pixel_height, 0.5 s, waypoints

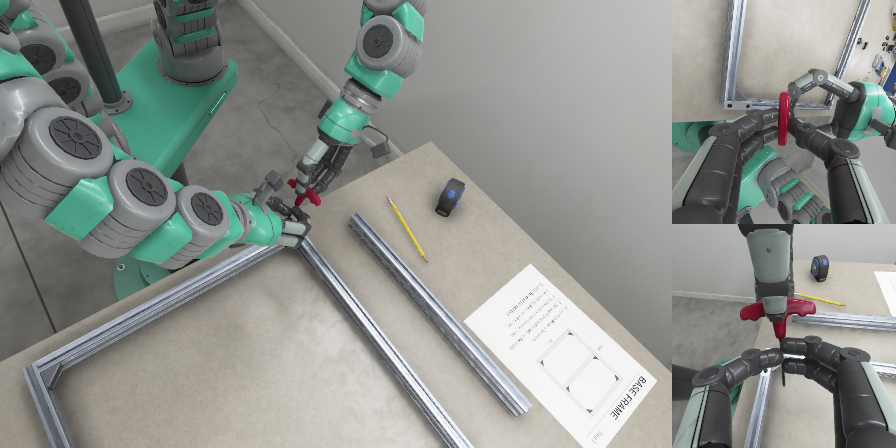R -3 622 425, 53 64 56, 73 0 -68, 0, tips 0 -9 129, 12 5 131, -12 5 130. L 15 579 451, -44 77 -46, -49 -64 -60, 5, tips 0 10 145, 12 -11 146, -12 -11 146. Camera 786, 9 83 55, 99 -11 0

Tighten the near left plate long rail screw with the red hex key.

R292214163500500500504t500496500i500505500m500505500 L305185207500500500495t500470480i500524487m500524487
